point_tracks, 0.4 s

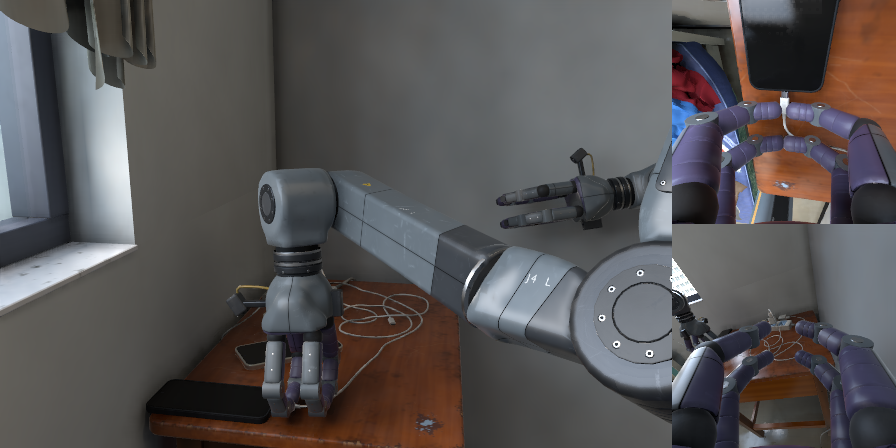R 324 -24 1075, -98 16 12, 13 6 99, 29, tips 22 -25 176, 22 24 176, -22 24 176, -22 -24 176. L -36 236 725, 6 99 9, 19 -10 98, 4, tips 22 11 155, 22 -12 156, -22 -8 155, -22 8 155. Camera 1132, 0 -98 -21
0: (575.4, 199.2, 1.060)
1: (511.3, 208.8, 1.051)
2: (506.9, 211.0, 1.099)
3: (0.022, -0.025, 0.176)
4: (0.022, 0.024, 0.176)
5: (-0.022, 0.024, 0.176)
6: (-0.022, -0.024, 0.176)
10: (300.5, 317.0, 0.715)
11: (308.6, 406.6, 0.737)
12: (304.2, 414.5, 0.714)
13: (0.022, 0.011, 0.155)
14: (0.022, -0.012, 0.156)
15: (-0.022, -0.008, 0.155)
16: (-0.022, 0.008, 0.155)

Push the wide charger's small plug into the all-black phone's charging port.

0: (575.5, 199.2, 1.060)
1: (511.4, 208.8, 1.050)
2: (507.0, 211.0, 1.100)
10: (298.2, 316.1, 0.715)
11: (306.0, 406.2, 0.736)
12: (302.1, 412.8, 0.716)
13: (0.022, 0.010, 0.154)
14: (0.022, -0.008, 0.153)
15: (-0.022, -0.006, 0.154)
16: (-0.022, 0.005, 0.153)
